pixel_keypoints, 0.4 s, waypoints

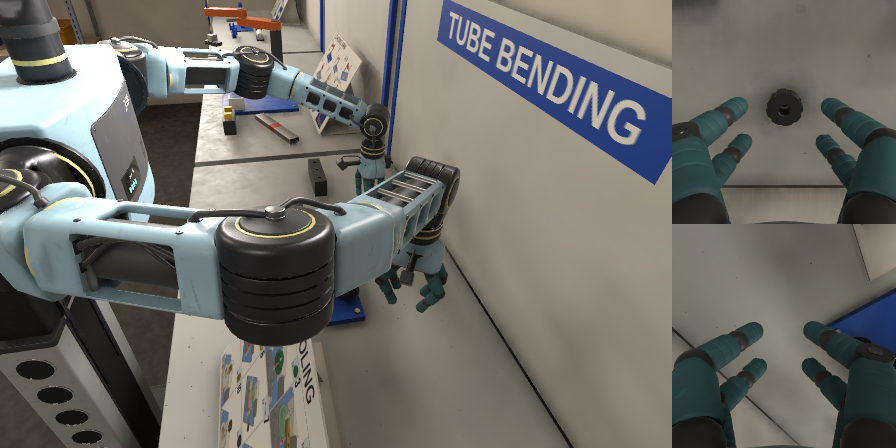R 125 119 700, -2 79 62, -94 -22 26, 32, tips 18 -24 131, 19 24 131, -19 24 131, -19 -24 131. L 89 -70 1103, -2 79 62, -20 -61 77, 59, tips 18 38 131, 19 -37 131, -19 -38 131, -19 38 131. Base. Camera 685, 2 -79 -62

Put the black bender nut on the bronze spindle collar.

R581523500588609499556596501t500500500i500500500m500500500r500500500 L534419520527461521536489516t500500500i500499500m500500500r500500500 B500500500
